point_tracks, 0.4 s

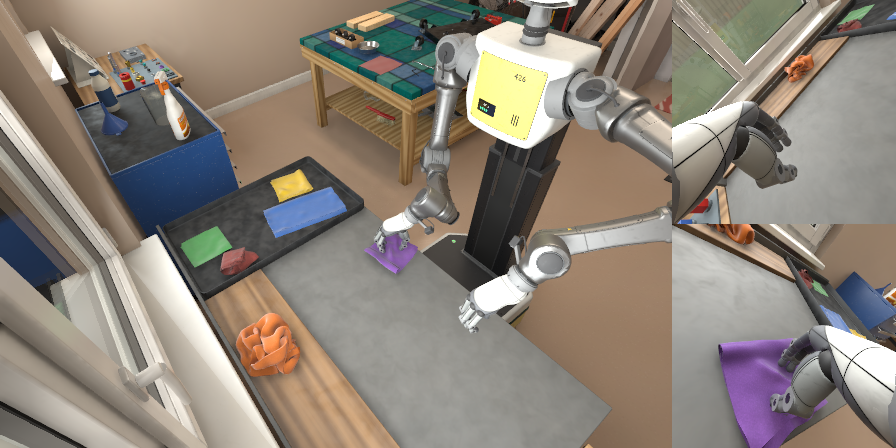R 197 84 1358, 7 70 71, -100 1 9, 44, tips 14 21 133, 25 81 135, 6 81 135, -11 76 131. L 347 225 949, 7 69 72, 95 -25 15, 30, tips 15 -28 135, 24 -74 136, 6 -74 135, -11 -74 132. Base. Camera 1061, -7 -69 -72
0: (392.7, 223.0, 1.272)
1: (400.8, 247.0, 1.355)
2: (382.1, 247.1, 1.361)
3: (0.014, 0.021, 0.133)
4: (0.025, 0.081, 0.135)
5: (0.006, 0.081, 0.135)
6: (-0.011, 0.076, 0.131)
10: (487.9, 287.1, 0.863)
11: (486.5, 312.5, 0.953)
12: (468.1, 318.5, 0.945)
13: (0.015, -0.028, 0.135)
14: (0.024, -0.074, 0.136)
15: (0.006, -0.074, 0.135)
16: (-0.011, -0.074, 0.132)
base: (0.000, 0.000, 0.000)

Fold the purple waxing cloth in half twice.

0: (393.9, 222.9, 1.276)
1: (402.1, 247.3, 1.357)
2: (383.1, 246.2, 1.367)
3: (0.013, 0.020, 0.134)
5: (0.007, 0.081, 0.135)
10: (487.8, 287.1, 0.863)
11: (486.5, 312.5, 0.953)
12: (468.1, 318.4, 0.945)
16: (-0.011, -0.073, 0.131)
